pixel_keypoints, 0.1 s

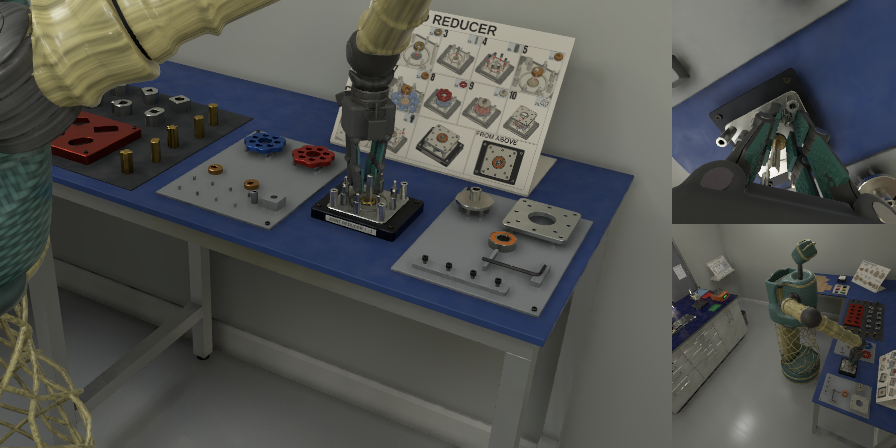R 49 -81 1497, -5 87 50, 96 -10 27, 18. Base. Camera 722, 5 -87 -50

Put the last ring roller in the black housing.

R532321494515418494539415495 B500500500
